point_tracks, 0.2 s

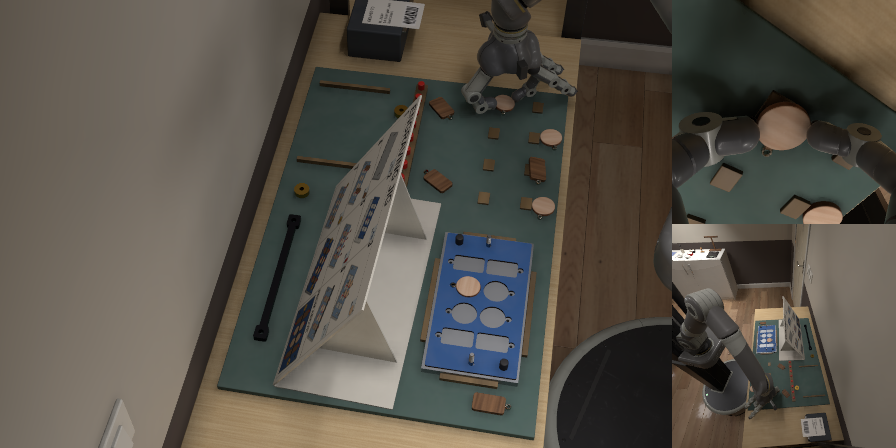R 321 -232 2034, 7 61 79, 94 -30 15, 32, tips 0 -29 158, 30 126 156, 0 26 160, -30 124 158. Base. Camera 1487, -4 -62 -78
0: (507.2, 55.3, 1.940)
1: (490.8, 105.3, 2.030)
2: (515.7, 97.7, 2.038)
3: (0.000, -0.029, 0.158)
4: (0.030, 0.126, 0.156)
5: (0.000, 0.026, 0.160)
6: (-0.030, 0.124, 0.158)
base: (0.000, 0.000, 0.000)

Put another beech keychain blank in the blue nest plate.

0: (507.1, 55.4, 1.940)
1: (494.3, 104.3, 2.032)
2: (512.0, 98.9, 2.037)
3: (0.000, -0.024, 0.156)
4: (0.030, 0.127, 0.154)
5: (0.000, 0.018, 0.157)
6: (-0.030, 0.126, 0.156)
